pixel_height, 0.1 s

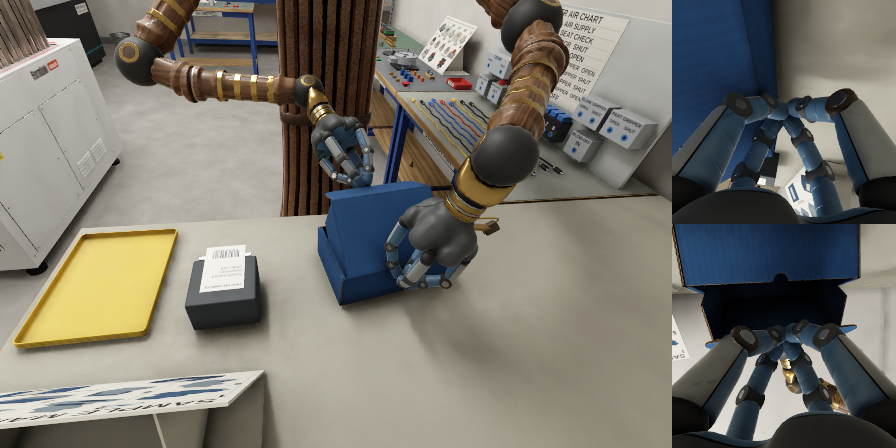R 81 390 619, 48 41 -78, 71 -70 7, 0, tips 0 -9 179, 12 0 179, 0 10 180, -12 1 180. L 156 468 407, -30 95 4, 85 29 -44, 9, tips 0 18 176, 10 5 173, 3 -11 175, -7 2 176. Base. Camera 549, 4 64 76, 100 -6 0

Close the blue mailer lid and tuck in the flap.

R362187144491500497500t500511494i483500490m500483490r519499489 L402275080500500500491t500485491i484497488m499523484r522499483
